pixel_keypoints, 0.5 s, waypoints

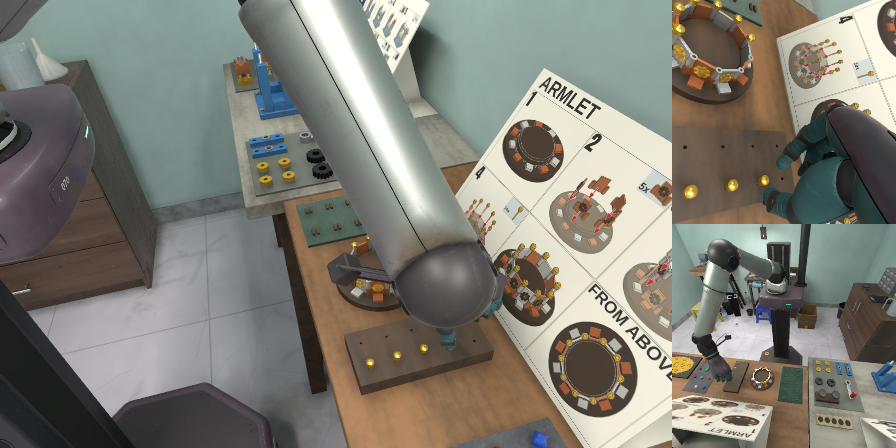R 146 131 558, 17 78 61, 36 -62 70, 10, tips 15 29 125, 15 65 126, 6 43 74, -10 40 66, -21 39 59. Base. Camera 525, -7 -76 -64

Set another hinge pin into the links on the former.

R612568529610684523616652527t500500500i500500500m500500499r500500500l500500499
